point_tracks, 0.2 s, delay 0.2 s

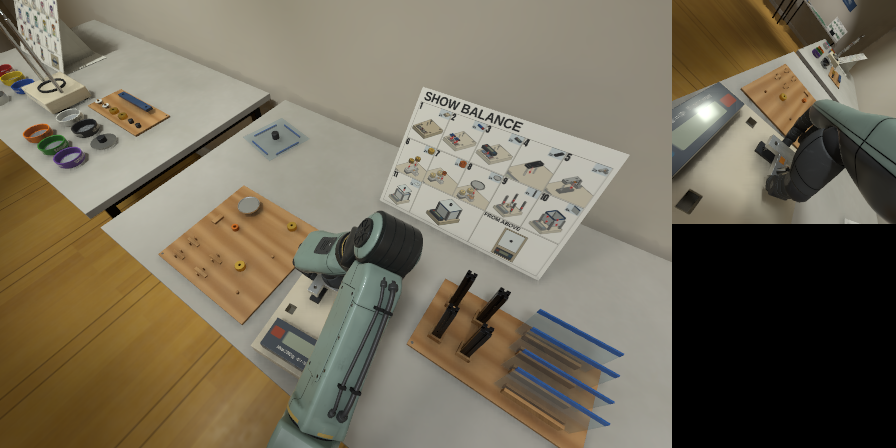R -18 115 640, 14 51 85, -86 -36 36, 35, tips 19 19 149, 20 90 150, 8 54 76, -13 52 67. Base. Camera 661, -3 -61 -79
0: (314.6, 254.9, 0.539)
1: (337.9, 286.5, 0.630)
2: (314.7, 275.0, 0.650)
3: (0.019, 0.019, 0.149)
4: (0.020, 0.090, 0.150)
5: (0.008, 0.054, 0.076)
6: (-0.013, 0.052, 0.067)
base: (0.000, 0.000, 0.000)

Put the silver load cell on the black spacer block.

0: (315.1, 256.2, 0.541)
1: (335.1, 285.9, 0.635)
2: (318.1, 277.5, 0.650)
3: (0.020, 0.027, 0.148)
4: (0.021, 0.082, 0.149)
